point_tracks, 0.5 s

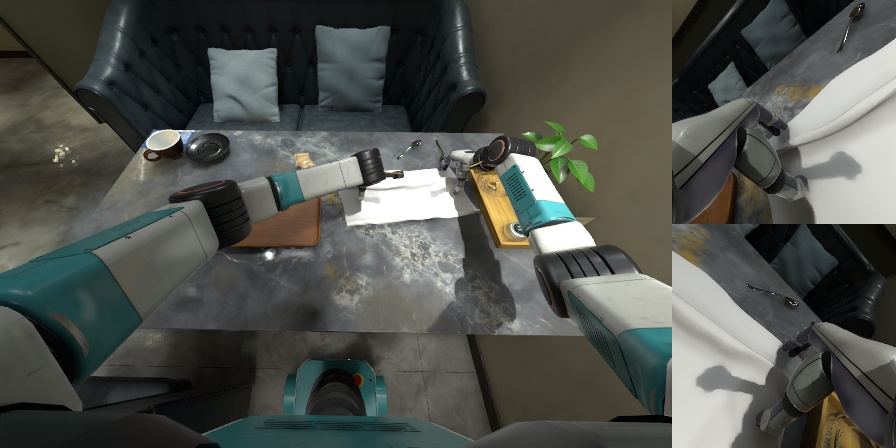R 374 -152 742, -1 52 85, -16 -84 52, 89, tips 15 -9 121, 24 96 121, 6 96 123, -8 31 78, -18 33 70. L 68 -119 719, 0 50 87, 16 86 -49, 71, tips 15 -4 122, 24 -90 123, 7 -90 123, -8 -31 78, -18 -32 71. Camera 563, 0 -53 -85
0: (466.3, 147.8, 0.640)
1: (455.1, 189.8, 0.714)
2: (441.3, 165.4, 0.770)
3: (0.015, -0.009, 0.121)
4: (0.024, 0.096, 0.121)
5: (0.006, 0.096, 0.123)
6: (-0.008, 0.031, 0.078)
7: (-0.018, 0.033, 0.070)
10: (359.8, 157.7, 0.615)
11: (359.1, 197.2, 0.696)
12: (353.4, 175.1, 0.741)
13: (0.015, -0.004, 0.122)
14: (0.024, -0.090, 0.123)
15: (0.007, -0.090, 0.123)
16: (-0.008, -0.031, 0.078)
17: (-0.018, -0.032, 0.071)

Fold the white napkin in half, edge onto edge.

0: (467.5, 146.9, 0.635)
1: (455.8, 188.7, 0.711)
2: (442.4, 165.1, 0.765)
3: (0.016, -0.005, 0.122)
4: (0.024, 0.090, 0.123)
5: (0.006, 0.097, 0.123)
10: (360.0, 156.9, 0.612)
11: (359.2, 196.4, 0.694)
12: (353.5, 174.4, 0.738)
13: (0.016, -0.005, 0.122)
14: (0.024, -0.089, 0.123)
15: (0.007, -0.089, 0.123)
17: (-0.018, -0.033, 0.071)
